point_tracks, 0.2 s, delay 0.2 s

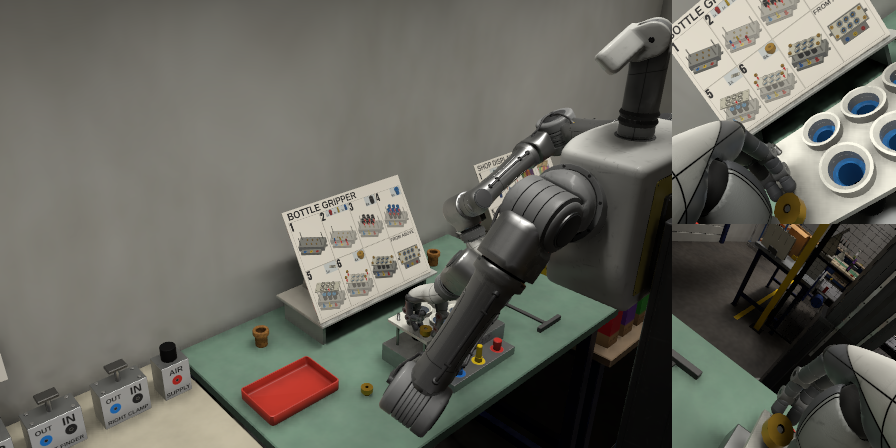R 408 175 1683, 1 91 42, 68 31 -67, 33, tips 15 26 134, 26 75 136, 6 76 135, -11 44 71. L 213 245 1529, 1 91 42, 71 29 -64, 32, tips 15 -26 134, 25 -75 136, 7 -75 135, -11 -44 71. Base. Camera 1016, -1 -91 -42
0: (496.2, 249.1, 1.632)
1: (483.2, 286.3, 1.700)
2: (500.3, 293.9, 1.665)
3: (0.015, 0.026, 0.134)
4: (0.026, 0.075, 0.136)
5: (0.006, 0.076, 0.135)
6: (-0.011, 0.044, 0.071)
10: (427.7, 282.8, 1.478)
11: (434.1, 331.2, 1.512)
12: (416.5, 322.4, 1.546)
13: (0.015, -0.026, 0.134)
14: (0.025, -0.075, 0.136)
15: (0.007, -0.075, 0.135)
16: (-0.011, -0.044, 0.071)
base: (0.000, 0.000, 0.000)

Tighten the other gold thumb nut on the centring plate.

0: (496.4, 249.0, 1.631)
1: (484.8, 286.8, 1.697)
2: (499.0, 293.3, 1.667)
3: (0.016, 0.032, 0.134)
4: (0.026, 0.069, 0.136)
5: (0.006, 0.070, 0.135)
10: (428.0, 282.9, 1.478)
11: (433.1, 330.7, 1.514)
12: (417.9, 323.1, 1.544)
13: (0.015, -0.031, 0.134)
14: (0.025, -0.069, 0.136)
15: (0.007, -0.069, 0.135)
base: (0.000, 0.000, -0.001)
